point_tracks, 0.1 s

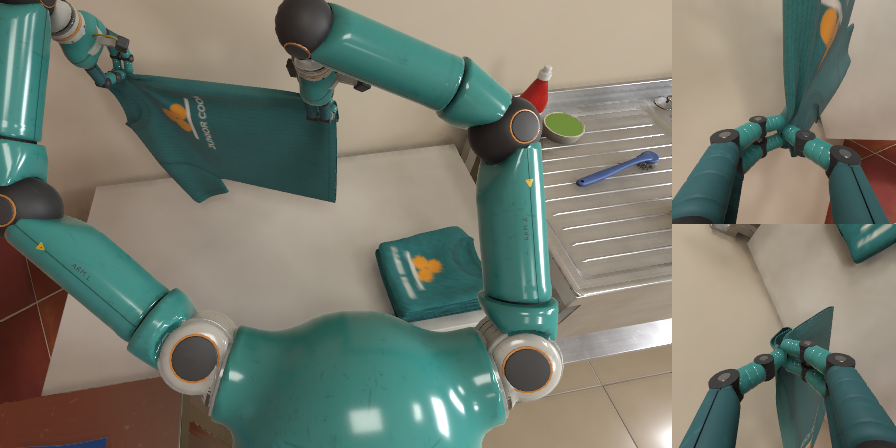R -17 -217 701, 9 10 99, -22 97 -7, 0, tips 0 -6 142, 12 5 144, -12 7 144. L -423 -302 763, 1 7 100, -22 97 -7, 0, tips 0 7 143, 12 -7 144, -12 -7 145. Base. Camera 842, 0 -60 -80
0: (316.8, 70.7, 0.582)
1: (327.1, 97.6, 0.702)
2: (324.6, 108.1, 0.701)
3: (0.000, -0.006, 0.142)
4: (0.012, 0.005, 0.144)
5: (-0.012, 0.007, 0.144)
10: (78.7, 35.7, 0.643)
11: (118.5, 74.3, 0.762)
12: (121.1, 64.6, 0.764)
13: (0.000, 0.007, 0.143)
14: (0.012, -0.007, 0.144)
15: (-0.012, -0.007, 0.145)
base: (0.000, 0.000, 0.000)

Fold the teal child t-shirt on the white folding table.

0: (318.4, 63.1, 0.598)
1: (326.0, 86.3, 0.718)
2: (324.4, 96.9, 0.718)
3: (0.000, 0.013, 0.131)
4: (0.012, -0.009, 0.137)
5: (-0.012, -0.010, 0.137)
10: (71.3, 39.7, 0.639)
11: (112.5, 75.0, 0.758)
12: (114.2, 65.0, 0.759)
13: (0.000, -0.012, 0.131)
14: (0.012, 0.009, 0.137)
15: (-0.012, 0.009, 0.137)
